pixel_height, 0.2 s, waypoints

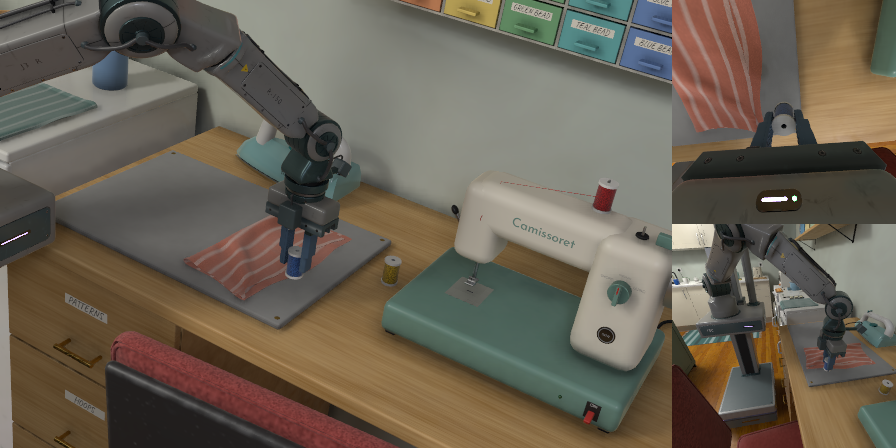R 43 799 1345, 0 100 0, 83 0 -56, 29. Camera 885, 6 47 88, 99 -13 0

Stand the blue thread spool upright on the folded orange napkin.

R286242085500500500494
